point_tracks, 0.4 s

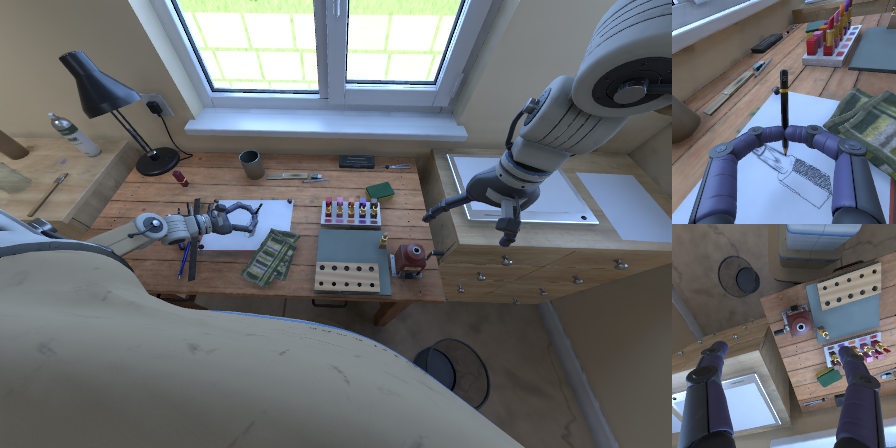R 256 9 442, 0 54 84, -93 -31 20, 126, tips 0 -74 146, 0 74 147. L -271 -33 761, 72 -22 66, 51 81 -29, 0, tips 0 9 130, 0 -7 131. Base. Camera 676, 0 -54 -84
0: (503.0, 186.7, 0.341)
1: (504.7, 240.0, 0.428)
2: (427.3, 216.4, 0.457)
3: (0.000, -0.074, 0.146)
4: (0.000, 0.074, 0.147)
10: (217.6, 220.6, 0.681)
11: (256.4, 215.5, 0.758)
12: (254.0, 210.8, 0.763)
13: (0.000, 0.009, 0.130)
14: (0.000, -0.007, 0.131)
base: (0.000, 0.000, 0.000)

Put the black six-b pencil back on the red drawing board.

0: (503.3, 186.9, 0.341)
1: (504.8, 240.1, 0.427)
2: (427.4, 216.4, 0.457)
10: (217.8, 213.8, 0.676)
11: (256.7, 217.9, 0.756)
12: (255.7, 212.6, 0.762)
13: (0.000, -0.006, 0.118)
14: (0.000, 0.014, 0.117)
